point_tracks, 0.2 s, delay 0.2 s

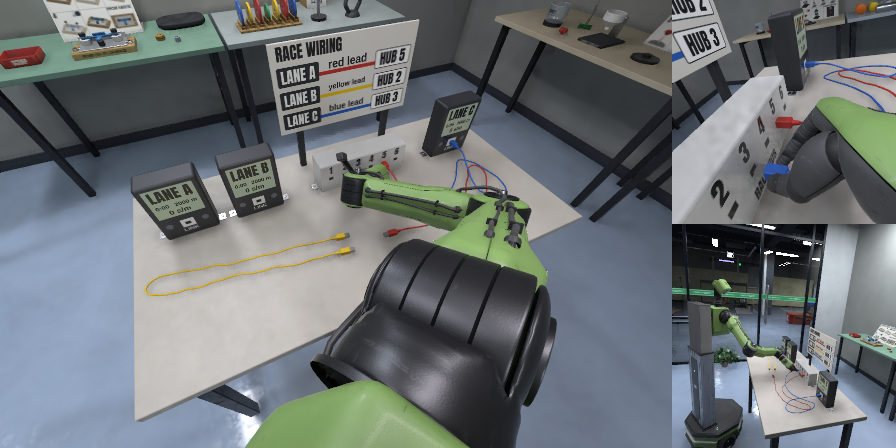R 85 -143 851, -27 -8 96, 91 -34 23, 3, tips 17 33 124, 16 58 125, 7 45 62, -10 43 55. Base. Head -54 52. Camera 634, 0 -62 -78
0: (379.8, 171.6, 0.736)
1: (359.7, 176.6, 0.848)
2: (366.6, 174.3, 0.854)
3: (0.017, 0.033, 0.124)
4: (0.016, 0.058, 0.125)
5: (0.007, 0.045, 0.062)
6: (-0.010, 0.043, 0.055)
base: (0.000, 0.000, 0.000)
head: (-0.948, 0.901)

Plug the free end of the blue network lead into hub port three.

0: (376.8, 169.3, 0.737)
1: (358.7, 175.1, 0.851)
2: (364.7, 173.2, 0.855)
3: (0.019, 0.046, 0.120)
4: (0.018, 0.045, 0.121)
